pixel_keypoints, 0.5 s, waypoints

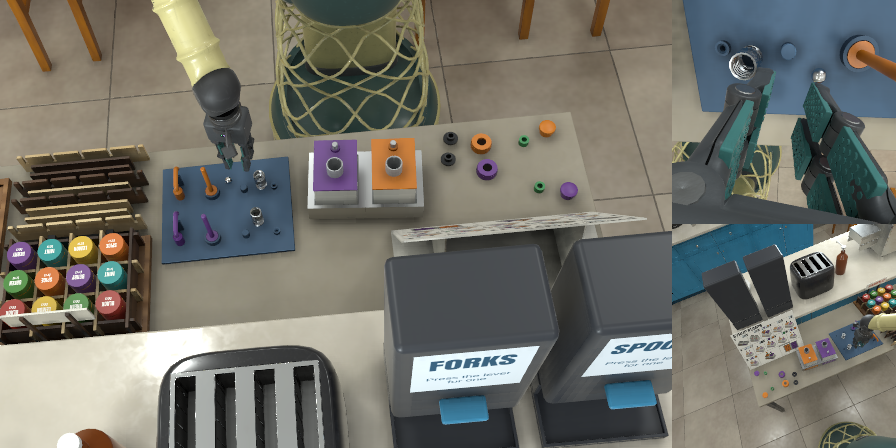R -203 -142 1649, 6 46 89, -98 -12 13, 26. Camera 2289, -5 -45 -89

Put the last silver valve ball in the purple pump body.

R380361522401411521380407521
